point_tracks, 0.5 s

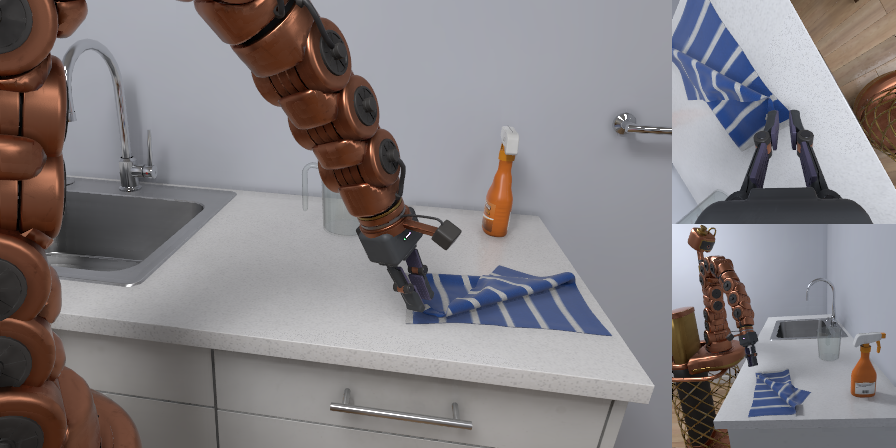R 118 102 701, 40 80 44, -59 59 -54, 13. Camera 1313, 4 -93 -37
0: (387.7, 227.6, 0.648)
1: (423.0, 286.7, 0.710)
2: (411.3, 302.4, 0.692)

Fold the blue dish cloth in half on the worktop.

0: (398.4, 222.1, 0.655)
1: (428.0, 280.0, 0.726)
2: (410.4, 303.6, 0.693)
